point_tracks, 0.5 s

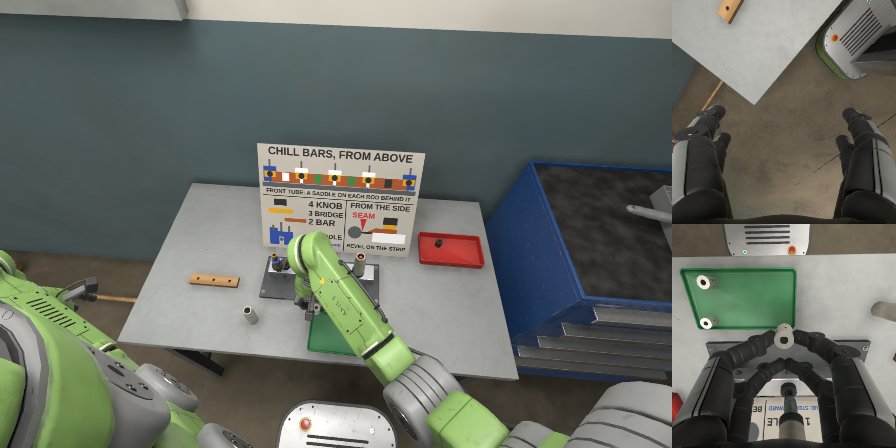R -48 202 807, 0 57 82, -100 -6 4, 14, tips 18 -14 146, 18 15 146, -18 6 145, -18 -5 146. L -500 217 625, 0 57 82, 58 67 -46, 126, tips 18 74 147, 18 -74 146, -18 -74 147, -18 74 147. Base. Head 5 55. Camera 1656, 0 -57 -82
0: (313.9, 281.0, 0.709)
1: (322.9, 300.7, 0.806)
2: (310.1, 299.8, 0.808)
3: (0.018, -0.014, 0.146)
4: (0.018, 0.015, 0.146)
5: (-0.018, 0.006, 0.145)
6: (-0.018, -0.005, 0.146)
10: (42.0, 309.9, 0.527)
11: (96.1, 361.7, 0.592)
12: (81.0, 301.5, 0.659)
13: (0.018, 0.074, 0.147)
14: (0.018, -0.074, 0.146)
15: (-0.018, -0.074, 0.147)
16: (-0.018, 0.074, 0.147)
base: (0.000, 0.000, 0.000)
head: (0.086, 0.959)

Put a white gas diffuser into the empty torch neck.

0: (284.8, 263.0, 0.664)
1: (294.9, 286.1, 0.762)
2: (286.9, 285.4, 0.763)
3: (0.018, -0.003, 0.142)
4: (0.018, -0.001, 0.140)
5: (-0.018, -0.008, 0.138)
6: (-0.018, 0.010, 0.138)
10: (42.1, 310.0, 0.527)
11: (96.2, 361.7, 0.592)
12: (81.0, 301.5, 0.659)
13: (0.018, 0.073, 0.147)
14: (0.018, -0.073, 0.146)
16: (-0.018, 0.073, 0.147)
